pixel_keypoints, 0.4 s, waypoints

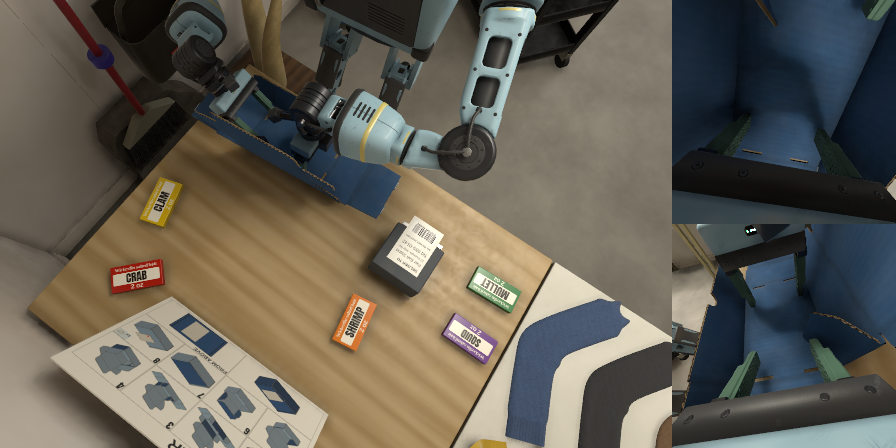R -173 -242 1036, 63 56 53, -50 82 -27, 70. L -56 -172 1039, -4 28 96, 49 -83 27, 88. Base. Camera 1766, 4 -28 -96

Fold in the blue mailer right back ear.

R391296500439329500419371500 L476359507487367508465423505 B500500500
